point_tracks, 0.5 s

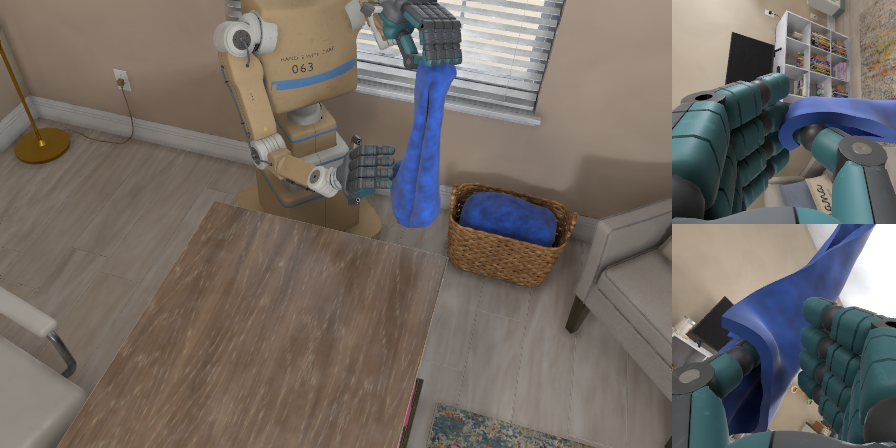R 144 -135 1608, 67 -6 -74, -74 -15 -66, 33, tips 0 -31 180, 43 28 184, 14 28 184, -14 28 184, -43 28 184. L 214 -347 1339, 49 81 -33, -44 56 70, 0, tips 0 16 180, 43 -5 183, 14 -5 183, -14 -5 183, -43 -5 183. Camera 2145, 0 -68 -73
0: (359.1, 174.7, 1.697)
1: (399.5, 171.2, 1.626)
2: (385.2, 166.9, 1.591)
3: (0.000, -0.031, 0.180)
4: (0.043, 0.028, 0.184)
5: (0.014, 0.028, 0.184)
6: (-0.014, 0.028, 0.184)
7: (-0.043, 0.028, 0.184)
10: (406.8, 16.5, 1.379)
11: (434.6, 60.2, 1.346)
12: (439.9, 53.1, 1.332)
13: (0.000, 0.016, 0.180)
14: (0.043, -0.005, 0.183)
15: (0.014, -0.005, 0.183)
16: (-0.014, -0.005, 0.183)
17: (-0.043, -0.005, 0.183)

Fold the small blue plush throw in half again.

0: (360.6, 174.7, 1.699)
1: (399.6, 170.7, 1.624)
2: (388.2, 167.3, 1.597)
3: (0.000, -0.026, 0.180)
4: (0.043, 0.022, 0.183)
5: (0.014, 0.022, 0.183)
6: (-0.014, 0.022, 0.183)
7: (-0.043, 0.022, 0.183)
10: (406.8, 16.5, 1.379)
11: (434.6, 60.3, 1.346)
12: (440.0, 53.0, 1.332)
13: (0.000, -0.010, 0.167)
14: (0.043, 0.005, 0.179)
15: (0.014, 0.005, 0.179)
16: (-0.014, 0.005, 0.179)
17: (-0.043, 0.005, 0.179)
